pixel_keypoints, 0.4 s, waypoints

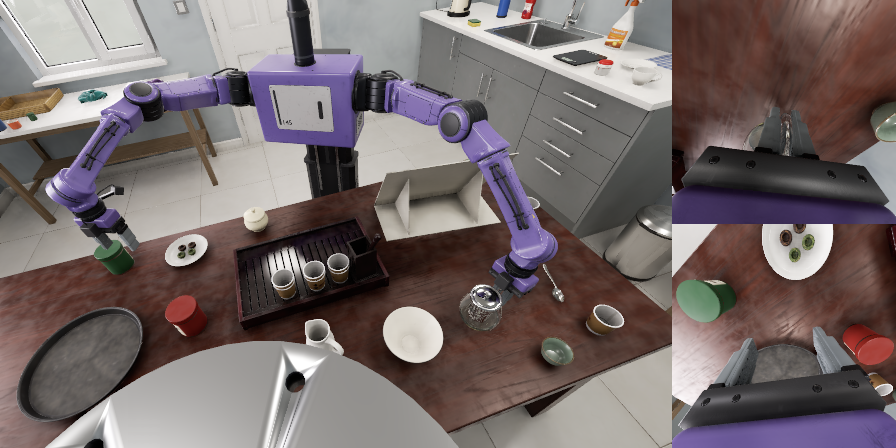R -625 59 904, 8 70 71, 99 4 -15, 78. L 442 206 854, -7 76 64, 50 58 -64, 15. Base. Camera 834, -8 -71 -70

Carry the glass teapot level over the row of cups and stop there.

R259483502270527501300529501 L693517380672573398666564390 B500500500
